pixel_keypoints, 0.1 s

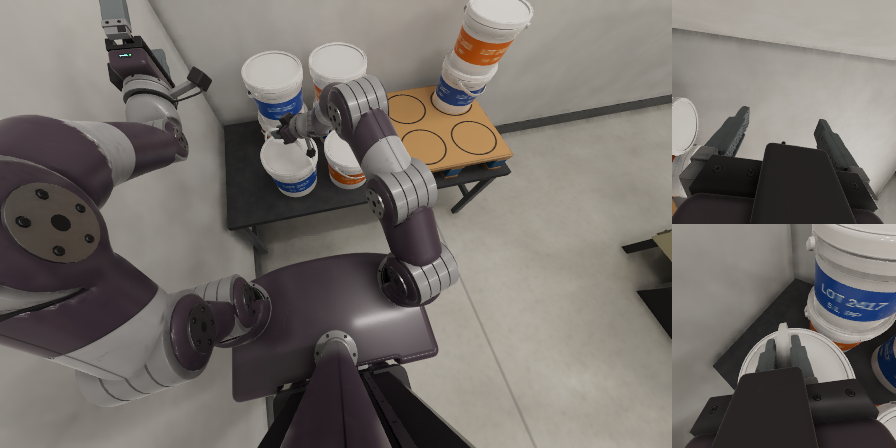R -205 -325 793, -69 -18 70, 54 -77 34, 21. L -346 -340 391, -28 -95 14, 14 -19 -97, 94. Base. Camera 897, 0 -40 -92

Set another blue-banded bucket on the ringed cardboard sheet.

R457346432436357444439351435 L313297499 B500500500
